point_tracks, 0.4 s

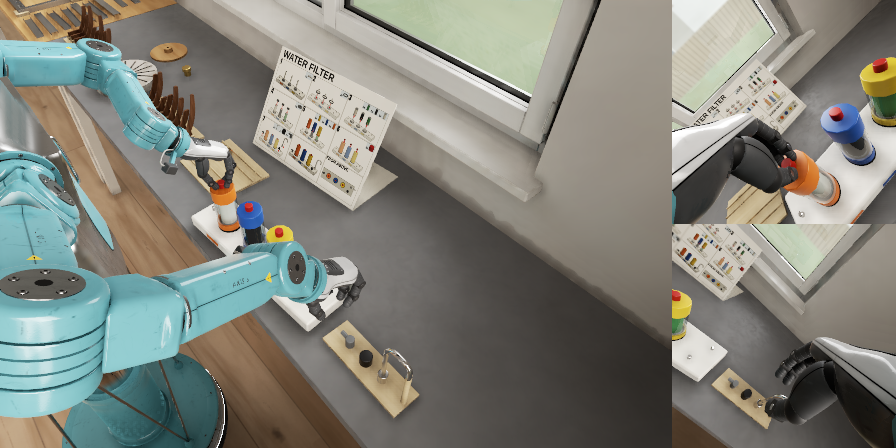R -6 133 811, 0 69 73, 78 -46 43, 33, tips 15 23 124, 24 71 125, 6 71 126. L -267 -95 1144, 6 69 72, -82 45 -36, 8, tips 14 -35 124, 24 -57 126, 5 -60 125. Base. Camera 948, 0 -68 -73
0: (331.2, 257.7, 0.724)
1: (318.7, 312.9, 0.799)
2: (344.0, 295.8, 0.822)
3: (0.015, 0.023, 0.124)
4: (0.024, 0.071, 0.125)
5: (0.006, 0.071, 0.126)
10: (206.5, 140.0, 1.057)
11: (214.0, 184.5, 1.139)
12: (224.9, 179.5, 1.149)
13: (0.014, -0.035, 0.124)
14: (0.024, -0.057, 0.126)
15: (0.005, -0.060, 0.125)
base: (0.000, 0.000, 0.000)

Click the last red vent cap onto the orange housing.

0: (331.5, 257.6, 0.724)
1: (318.8, 312.9, 0.799)
2: (344.4, 295.6, 0.823)
3: (0.015, 0.022, 0.124)
10: (207.2, 138.1, 1.053)
11: (211.5, 183.6, 1.133)
12: (226.1, 177.1, 1.147)
13: (0.014, -0.030, 0.123)
14: (0.024, -0.063, 0.125)
15: (0.005, -0.066, 0.125)
